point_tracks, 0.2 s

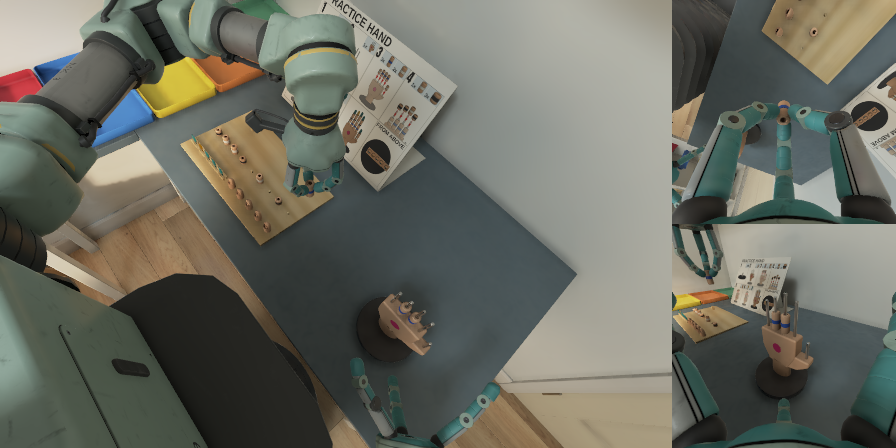R 118 223 497, 16 -87 48, 79 40 46, 142, tips 0 -109 127, 96 55 129, -96 55 129. L -44 -70 563, -11 46 88, -27 -87 42, 11, tips 0 14 146, 13 -7 146, -11 -6 146. Base. Camera 690, 11 -46 -88
0: (407.5, 462.3, 0.440)
1: (372.8, 356.5, 0.459)
2: (444.9, 376.9, 0.534)
3: (0.000, -0.109, 0.127)
4: (0.096, 0.055, 0.129)
5: (-0.096, 0.055, 0.129)
10: (313.5, 134.3, 0.458)
11: (307.6, 175.6, 0.570)
12: (311.9, 190.1, 0.557)
13: (0.000, 0.014, 0.146)
14: (0.013, -0.007, 0.146)
15: (-0.011, -0.006, 0.146)
base: (0.000, 0.000, 0.000)

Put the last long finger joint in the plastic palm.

0: (407.6, 462.5, 0.439)
1: (372.8, 356.8, 0.459)
2: (445.0, 377.1, 0.534)
4: (0.095, 0.055, 0.129)
5: (-0.095, 0.055, 0.129)
10: (342.1, 151.5, 0.428)
11: (331.2, 194.2, 0.537)
12: (333.6, 204.4, 0.529)
13: (0.000, 0.008, 0.143)
14: (0.003, -0.001, 0.141)
15: (-0.003, -0.002, 0.142)
